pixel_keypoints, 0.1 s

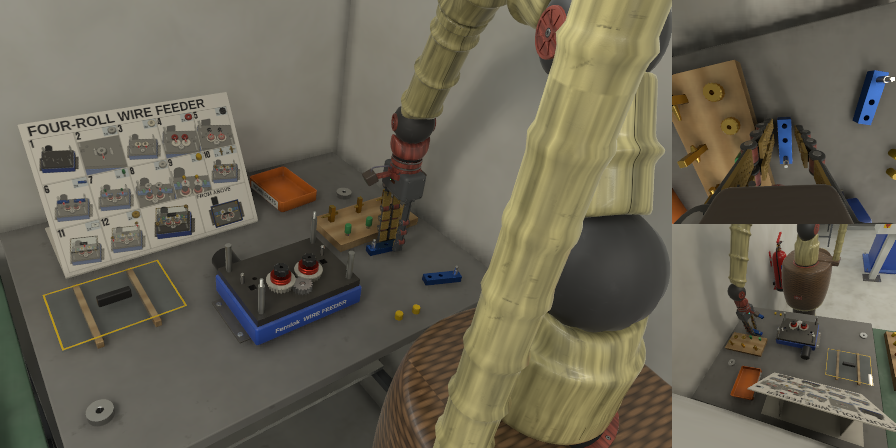R 128 29 1201, -9 82 56, 42 54 -73, 34. Base. Camera 726, 8 -82 -57

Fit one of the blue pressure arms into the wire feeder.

R563454503552515497559527510 B500500500
